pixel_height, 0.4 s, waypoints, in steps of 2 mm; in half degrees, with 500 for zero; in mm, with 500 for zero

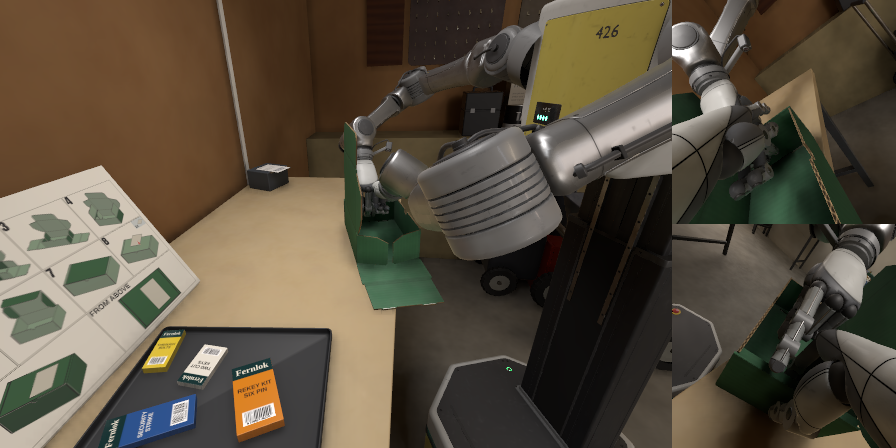R 83 377 865, 0 100 4, 4 4 -100, 3, tips 16 36 134, 23 55 133, 6 56 132, -11 57 130. L 121 363 782, -3 97 24, 12 24 -96, 0, tips 30 -104 101, 29 -155 105, 6 -37 82, -11 -34 77. Camera 1263, -2 43 90, 100 4 0

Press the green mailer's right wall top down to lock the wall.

R369215437500502499497t504538482i498486492m501494497r500497499 L386226439500500500501t500500500i500500500m500500500r500500500
